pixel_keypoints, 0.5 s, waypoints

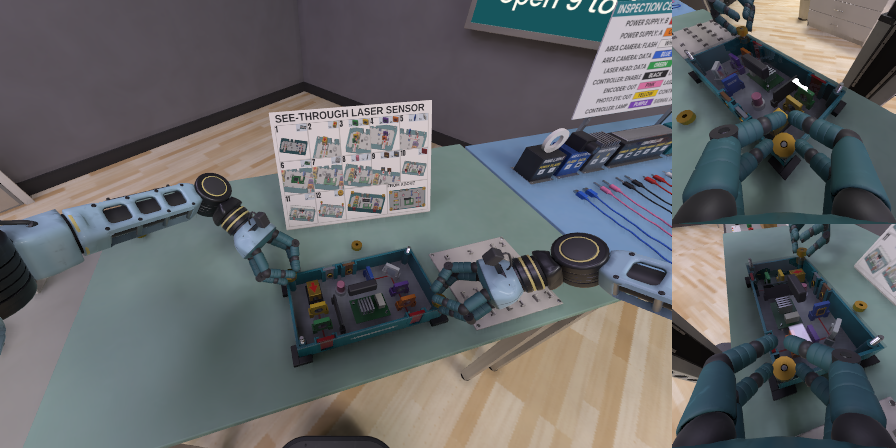R 199 139 509, -82 37 44, 3 -73 68, 5, tips 19 -13 128, 19 7 126, -19 20 130, -19 -19 130. L -92 99 547, 70 70 13, -52 62 -58, 0, tips 19 11 127, 19 -5 125, -19 -19 130, -19 19 130. Base. Head 0 47. Camera 550, 0 -68 -73

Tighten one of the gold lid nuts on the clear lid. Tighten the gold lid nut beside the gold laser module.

R670580500602613504600599496t500509496i500488494m500473487r500527487 L412509499453573503457565496t500491495i500513492m500529486r500471485 B500500500 E500500
